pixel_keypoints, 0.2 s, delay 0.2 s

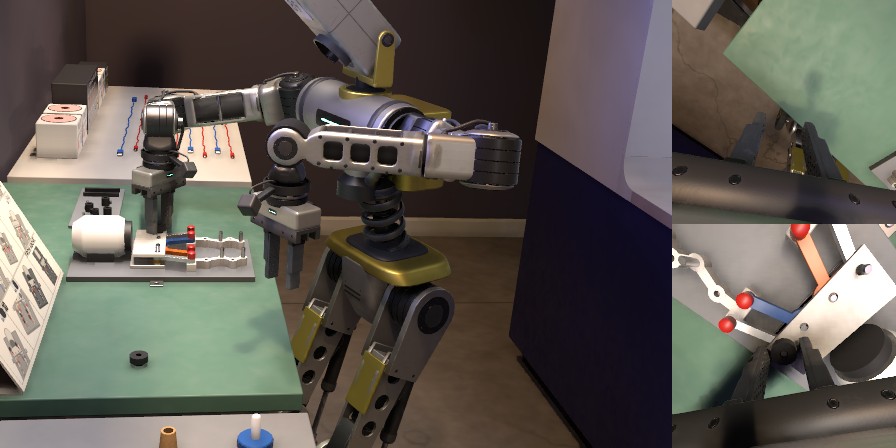R -348 2 1709, -7 94 33, -45 26 -85, 35. L -82 78 1322, -7 94 33, -66 -29 69, 41. Base. Camera 1547, 7 -94 -33

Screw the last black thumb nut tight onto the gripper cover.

R324397497331480497315491497 L426472494 B500500500
